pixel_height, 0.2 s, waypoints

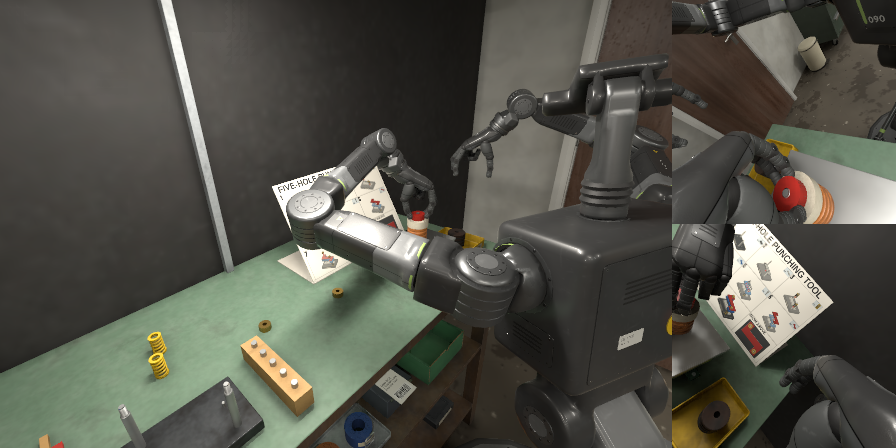R 398 315 993, 0 100 0, -89 0 46, 78, tips 15 0 125, 24 93 125, 6 94 126, -10 40 66, -22 39 60. L 202 378 848, 0 100 0, -100 0 -7, 29, tips 19 -24 124, 24 -68 125, 6 -68 125, -10 -43 56, -22 -42 51. Base. Camera 553, -3 42 91, 100 7 0

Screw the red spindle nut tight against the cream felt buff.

R471171239500500500501t500500500i500500500m500500500r500500500l500500500 L417213175500501500485t497493499i500504500m500504499r500500500l501501500 B500500500
